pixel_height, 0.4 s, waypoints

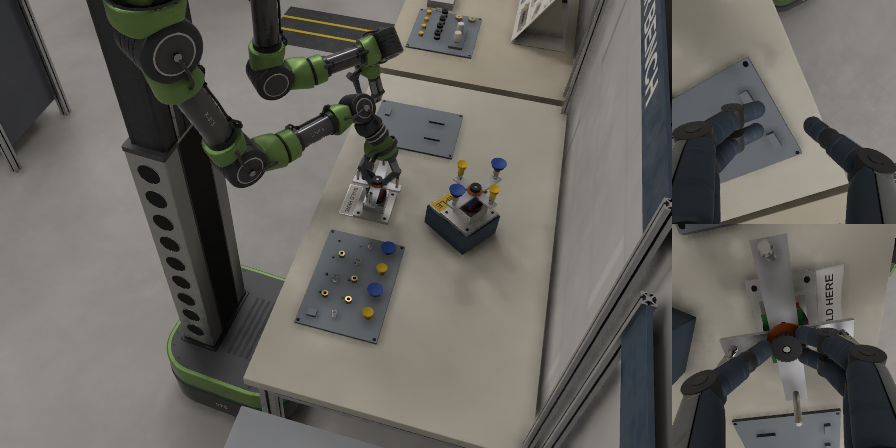R 124 1262 1233, 0 100 0, -94 0 35, 22, tips 0 -19 144, 12 19 146, -12 20 146. L 99 1254 1575, 0 100 0, -66 0 75, 36, tips 0 27 145, 12 -26 147, -12 -26 146. Base. Camera 1374, 1 76 65, 100 -1 0

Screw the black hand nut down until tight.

R378177116500501500504t500498500i500501500m500502500 L365095121500500500499t500500500i500500500m500500500 B500500501
